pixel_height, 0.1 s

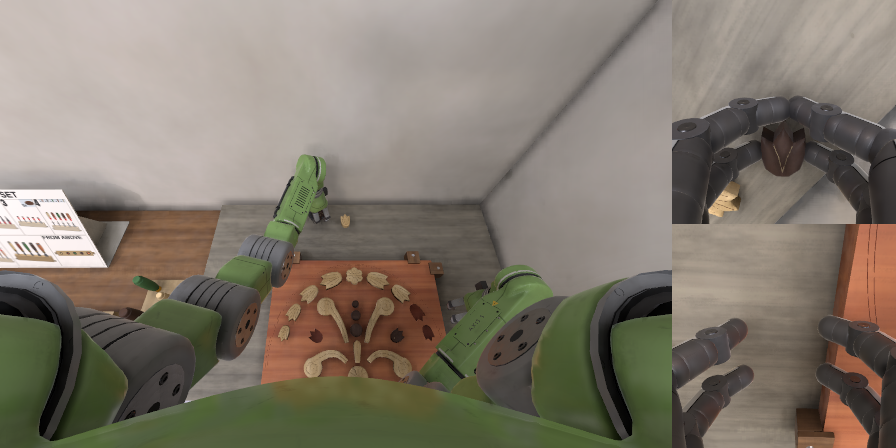R 369 753 136, 0 100 0, -100 0 -6, 45, tips 18 -31 147, 18 30 147, -18 30 147, -18 -30 147. L -73 802 491, 0 100 1, -55 -1 84, 0, tips 18 9 142, 18 -3 140, -18 -21 146, -18 21 146. Base. Head 0 60. Camera 835, 0 87 49, 100 0 0

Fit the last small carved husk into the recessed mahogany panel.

R446296083501500501501t500500500i500500500m500500500r500500500 L315220059500513500500t500499499i500502499m500521492r500479492
